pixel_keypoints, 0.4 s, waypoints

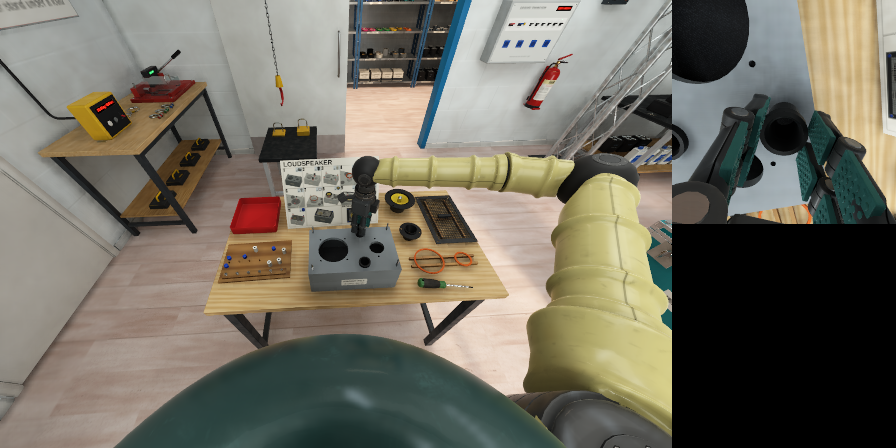R 90 6 808, 1 67 74, 43 -67 60, 36. Base. Head -5 48. Camera 784, 0 -67 -74

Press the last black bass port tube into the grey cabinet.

R526473529522511540524505512 B500500500 E500500
